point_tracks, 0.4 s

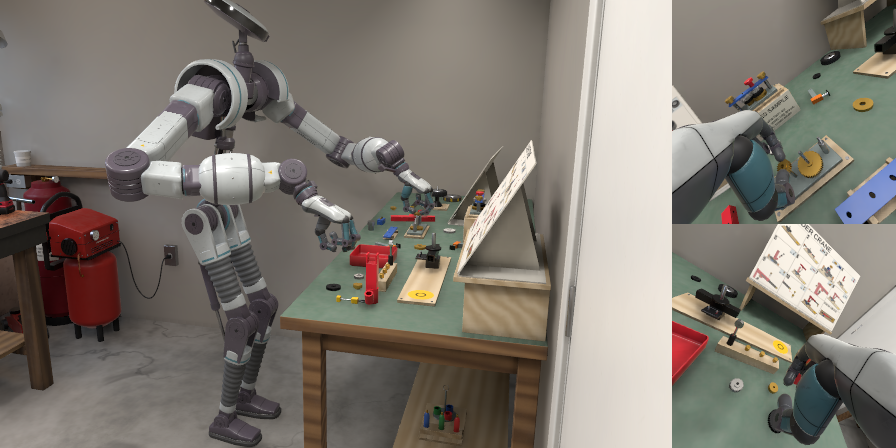R 8 80 1727, 10 98 15, 85 -1 -52, 6, tips 24 39 133, 26 77 136, 9 54 93. L 307 -35 2294, 3 97 24, -91 -7 41, 6, tips 24 -40 133, 28 -76 135, 9 -56 79. Base. Camera 1455, 0 -97 -25
0: (333.5, 209.3, 1.708)
1: (334.0, 251.3, 1.733)
2: (342.0, 251.4, 1.720)
3: (0.024, 0.039, 0.133)
4: (0.026, 0.077, 0.136)
5: (0.009, 0.054, 0.093)
10: (417.2, 181.9, 2.265)
11: (414.0, 213.4, 2.299)
12: (420.6, 213.8, 2.288)
13: (0.024, -0.040, 0.133)
14: (0.028, -0.076, 0.135)
15: (0.009, -0.056, 0.079)
base: (0.000, 0.000, 0.000)

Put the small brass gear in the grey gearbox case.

0: (330.8, 235.2, 1.685)
1: (328.0, 276.2, 1.719)
2: (335.8, 277.8, 1.704)
4: (0.026, 0.077, 0.135)
10: (417.3, 182.0, 2.265)
11: (414.8, 213.5, 2.298)
12: (419.9, 213.9, 2.290)
13: (0.027, -0.054, 0.126)
14: (0.029, -0.062, 0.129)
15: (0.009, -0.056, 0.078)
